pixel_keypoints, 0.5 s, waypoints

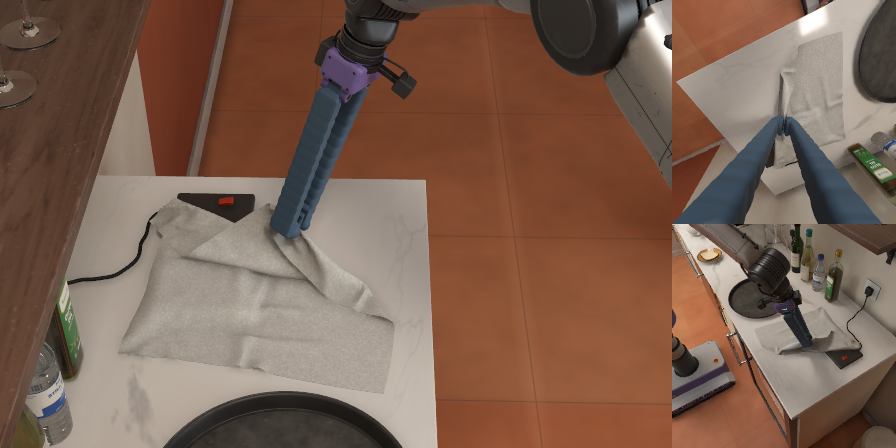R -65 -12 1642, -31 70 64, -53 43 -73, 1. Camera 2085, -1 -75 -66

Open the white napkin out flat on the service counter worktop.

R555395534500457521494456522
